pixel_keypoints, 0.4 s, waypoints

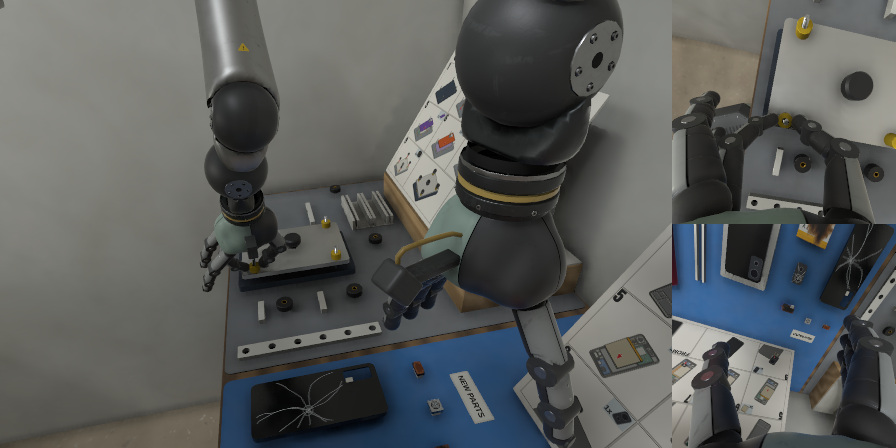R 113 108 331, 5 85 53, -57 -41 71, 126, tips 0 -75 145, 23 74 147, 0 74 147, -23 74 147. L -142 66 684, -8 58 81, 95 -20 24, 14, tips 0 18 145, 23 -78 145, 0 -14 147, -23 -79 144. Base. Camera 464, -5 -85 -53

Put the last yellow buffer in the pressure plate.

R658512499719794499573620499t500500500i500500500m500500500r500500500 L410496500431551504401562497t500511500i500485492m500490500r500487493 B500500500
